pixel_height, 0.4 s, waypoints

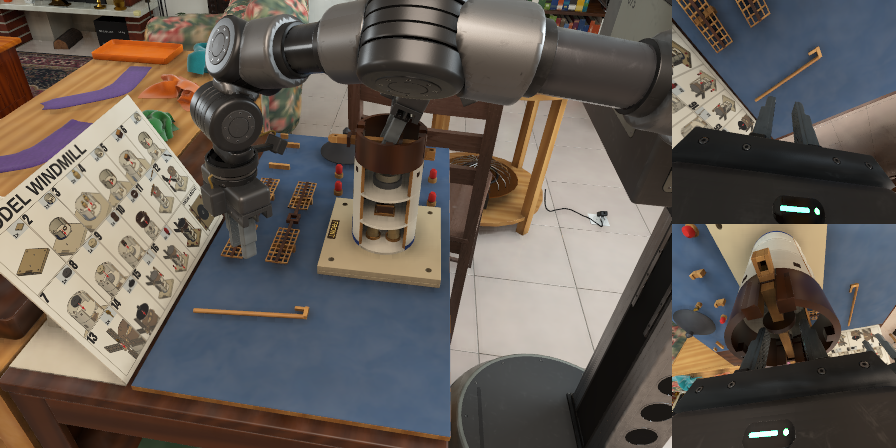R 91 424 785, -33 94 6, -15 1 -99, 42. L -135 498 599, 0 100 0, 62 0 -78, 25. Base. Camera 661, 1 61 79, 100 -1 0

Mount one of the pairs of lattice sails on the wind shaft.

R387119275496505500500 L242243163500500500500 B500500500
